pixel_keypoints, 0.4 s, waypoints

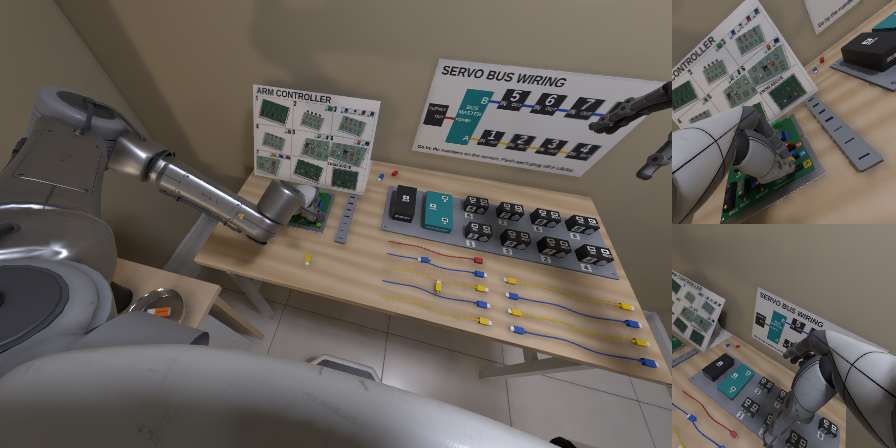R 486 -133 416, -29 53 79, 8 -81 58, 104, tips 9 -10 133, 25 112 135, 6 113 135, -11 113 131. L -73 -27 752, 2 54 84, -23 82 -52, 0, tips 17 -43 135, 18 -59 135, 7 -48 68, -11 -46 60. Base. Head 14 54. Camera 652, 0 -58 -82

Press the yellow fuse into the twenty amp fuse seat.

R877275500m500500500 L472449510474493505476485506t503479491i503521491m500500500r500501500 B500500500 E500500
